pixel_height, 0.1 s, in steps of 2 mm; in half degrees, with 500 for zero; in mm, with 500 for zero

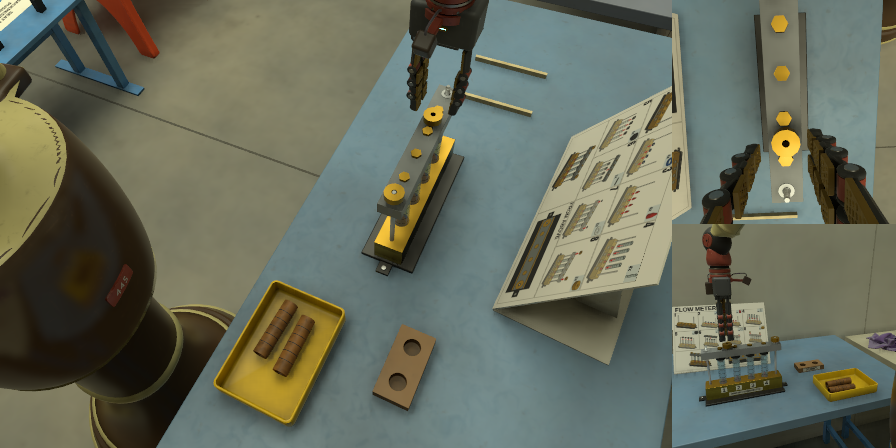R 118 611 594, 0 100 0, -90 0 44, 46. Camera 1668, -6 86 52, 100 7 0

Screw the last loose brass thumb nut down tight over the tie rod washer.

R433103520500500499477
